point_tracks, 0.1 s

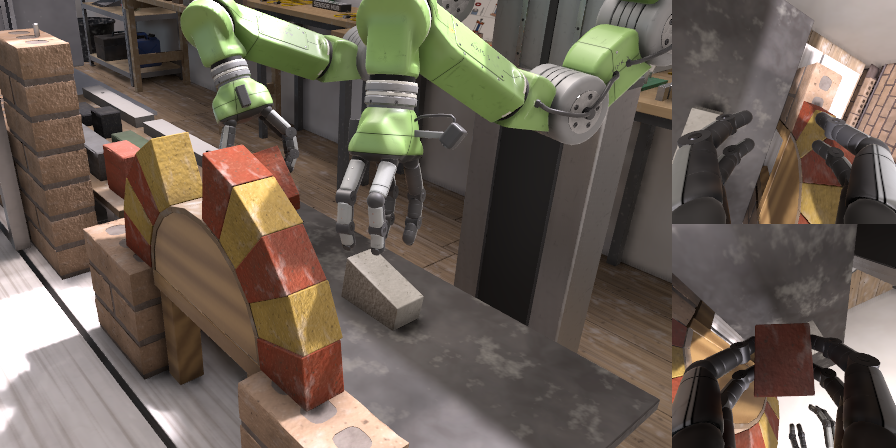R -110 -84 1012, 34 94 8, 91 -35 21, 49, tips 18 -33 146, 18 32 146, -18 32 146, -18 -33 146. L 52 14 746, -7 99 15, -49 10 -87, 70, tips 18 43 147, 18 -43 146, -18 -44 146, -18 43 146. Base. Camera 550, 3 -90 -44
0: (239.8, 99.7, 1.002)
1: (246.1, 178.2, 1.004)
2: (286.3, 163.8, 1.019)
3: (0.018, -0.033, 0.146)
4: (0.018, 0.032, 0.146)
5: (-0.018, 0.032, 0.146)
6: (-0.018, -0.033, 0.146)
10: (387.1, 132.5, 0.728)
11: (361.9, 239.3, 0.707)
12: (394.7, 230.5, 0.785)
13: (0.018, 0.043, 0.147)
14: (0.018, -0.043, 0.146)
15: (-0.018, -0.044, 0.146)
16: (-0.018, 0.043, 0.146)
base: (0.000, 0.000, 0.000)

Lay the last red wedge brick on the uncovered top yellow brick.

0: (242.7, 81.9, 0.940)
1: (247.2, 164.7, 0.954)
2: (281.7, 155.3, 0.963)
3: (0.018, 0.000, 0.133)
4: (0.018, -0.014, 0.125)
5: (-0.018, -0.014, 0.124)
6: (-0.018, 0.014, 0.124)
10: (400.0, 165.5, 0.749)
11: (379.8, 271.7, 0.739)
12: (421.5, 255.2, 0.807)
15: (-0.018, -0.043, 0.146)
